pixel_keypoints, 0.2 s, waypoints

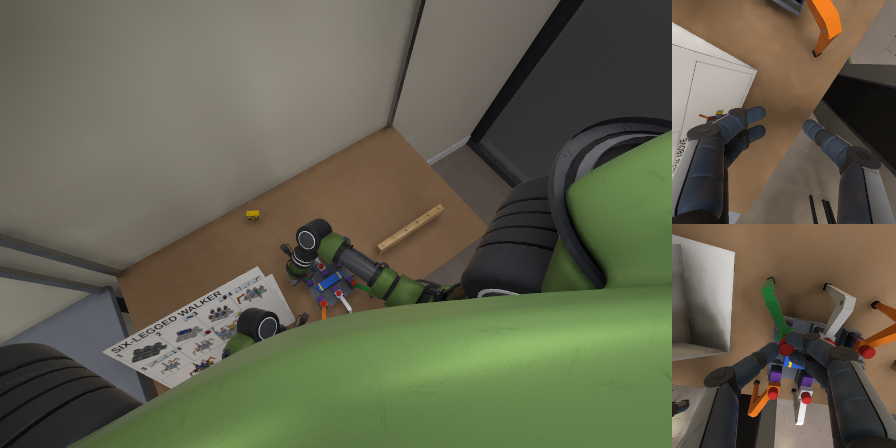R -102 164 890, 0 38 92, 65 -71 29, 7, tips 0 -13 145, 12 11 147, -12 12 147. L -123 356 816, -1 38 93, 82 54 -21, 40, tips 0 29 146, 12 -28 147, -12 -28 147. Base. Camera 1006, 0 -38 -92

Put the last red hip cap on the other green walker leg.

R464561515466577515470571511t500508497i500493497m500493497 L452677501t500500500i500500500m500500500 B500501500
